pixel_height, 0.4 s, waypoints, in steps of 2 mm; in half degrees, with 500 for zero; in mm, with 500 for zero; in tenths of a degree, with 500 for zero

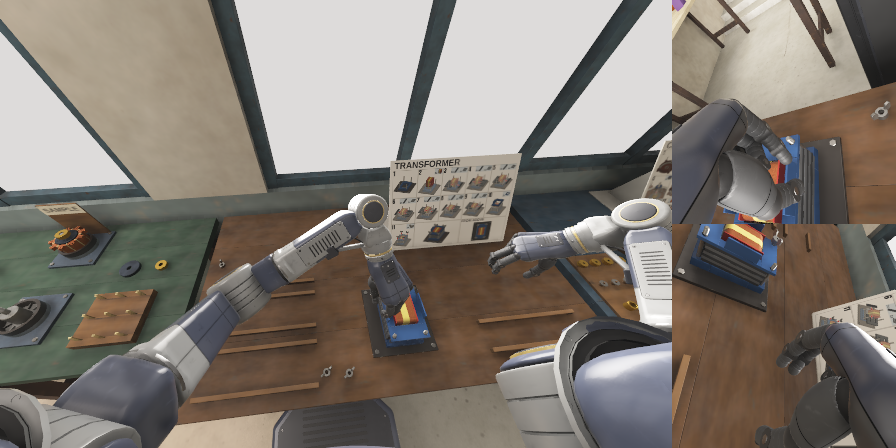R 452 518 284, 0 100 0, -97 0 26, 60, tips 15 9 124, 24 84 125, 6 85 125, -10 41 66, -22 39 59. L 103 526 197, -1 100 -6, -49 5 87, 7, tips 15 -31 125, 15 -63 125, 7 -43 74, -10 -41 66, -21 -39 59. Base. Camera 1455, 0 76 65, 100 0 0

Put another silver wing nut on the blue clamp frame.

R511270468500500500499t500500500i500500500m500500500r500500499l500500499 L370336461501488499499t500500500i501501501m500500500r500500500l500500500 B500500500
